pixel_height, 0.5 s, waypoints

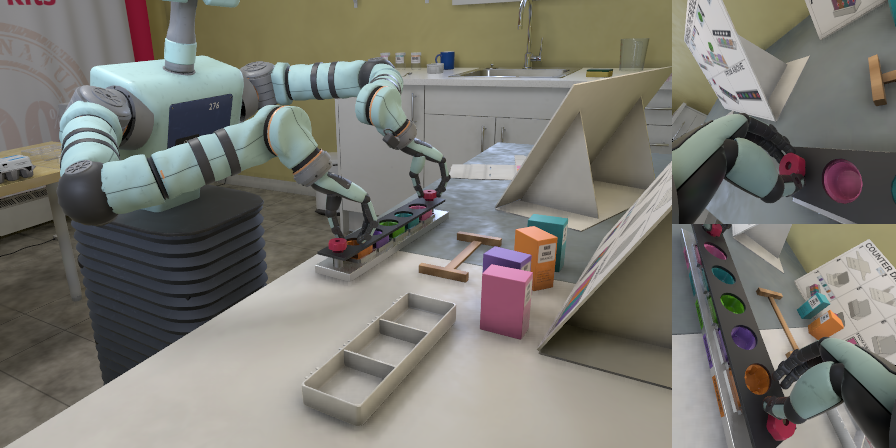R 9 326 857, 0 100 0, 100 0 -8, 19, tips 13 24 105, 20 56 106, 5 56 105. L 172 326 1087, 0 100 0, -98 0 -20, 21, tips 12 -23 104, 20 -56 105, 5 -57 105. Base. Camera 384, -2 33 94, 100 5 0

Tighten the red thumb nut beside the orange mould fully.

R351236057500500500501t500500500i501500499m500500500 L429192057500500500485t503474490i498513496m500511497 B500500500
